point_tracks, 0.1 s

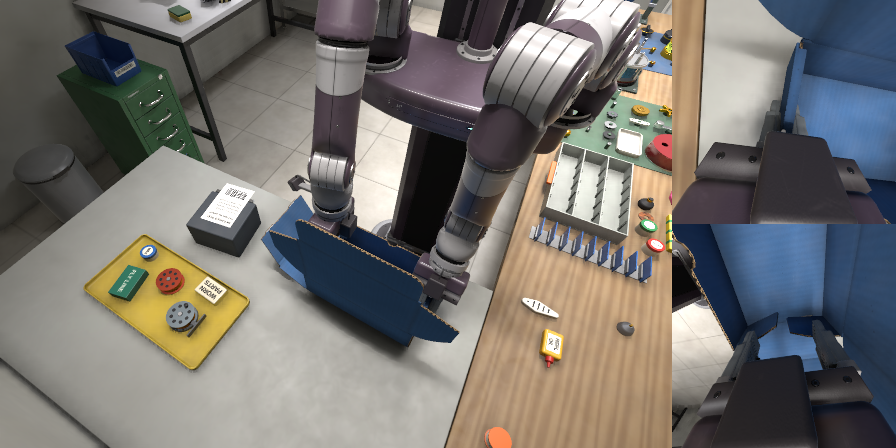R -8 47 744, -1 61 80, -49 69 -53, 77. L 172 184 719, -25 85 46, -85 -42 31, 14. Base. Camera 710, 0 -60 -80
0: (330.8, 208.8, 0.649)
1: (342.0, 229.1, 0.770)
2: (319.0, 263.1, 0.718)
10: (443.4, 267.3, 0.663)
11: (412.5, 310.4, 0.724)
12: (428.1, 318.7, 0.714)
base: (0.000, 0.000, 0.000)

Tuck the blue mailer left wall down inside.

0: (330.4, 211.9, 0.658)
1: (342.1, 230.7, 0.779)
2: (319.2, 265.1, 0.728)
10: (442.4, 270.4, 0.676)
11: (412.3, 313.5, 0.734)
12: (426.4, 321.2, 0.724)
